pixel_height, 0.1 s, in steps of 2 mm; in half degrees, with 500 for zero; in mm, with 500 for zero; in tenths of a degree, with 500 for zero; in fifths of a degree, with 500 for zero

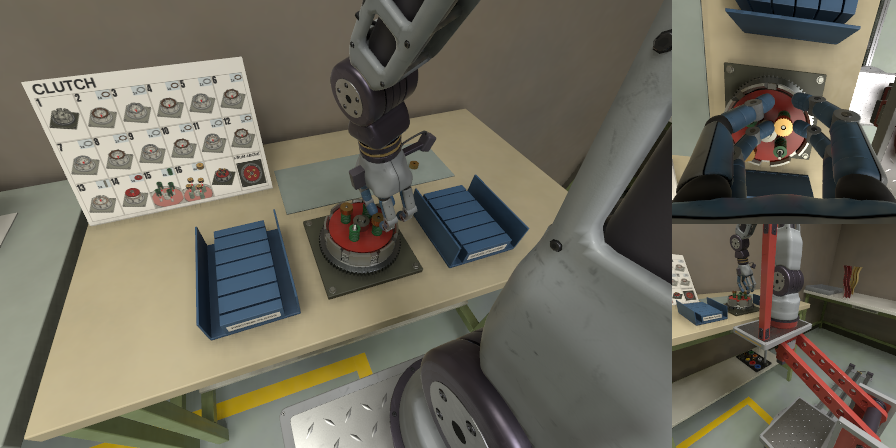R 94 394 371, 20 97 9, 44 0 -90, 18, tips 18 -17 146, 18 17 147, -18 18 147, -18 -20 147. Base. Head -19 49. Camera 1374, 0 76 65, 100 0 0

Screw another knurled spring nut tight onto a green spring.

R386211489500497500492t500504500i500495500m500500499r500499500 B500500500
